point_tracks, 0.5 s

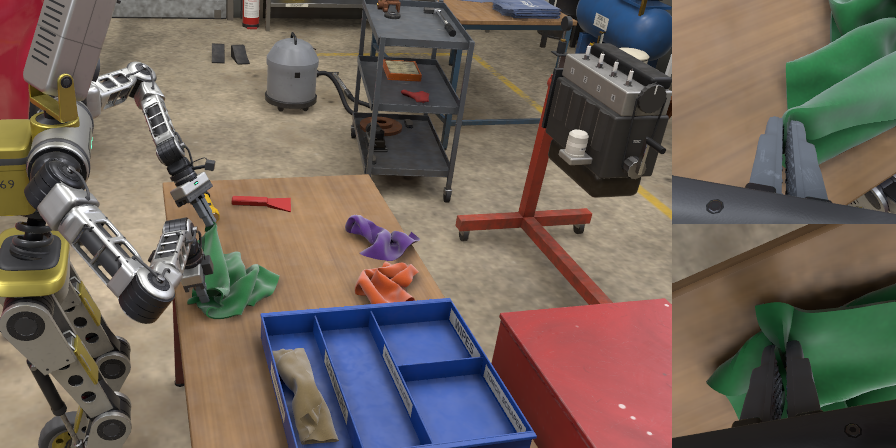R -321 174 1899, 16 75 65, -12 -64 76, 6. L -338 -9 2092, 46 86 21, -42 42 -81, 5. Base. Camera 1130, 7 -87 -49
0: (189.1, 259.4, 1.821)
1: (203.0, 298.6, 1.889)
2: (203.2, 290.9, 1.909)
10: (186.3, 180.6, 2.067)
11: (206.1, 221.7, 2.082)
12: (211.2, 217.7, 2.102)
base: (0.000, 0.000, 0.000)

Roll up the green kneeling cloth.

0: (189.7, 259.7, 1.820)
1: (203.6, 298.9, 1.888)
2: (203.7, 291.3, 1.908)
10: (186.3, 180.5, 2.066)
11: (205.9, 221.8, 2.081)
12: (211.4, 217.6, 2.103)
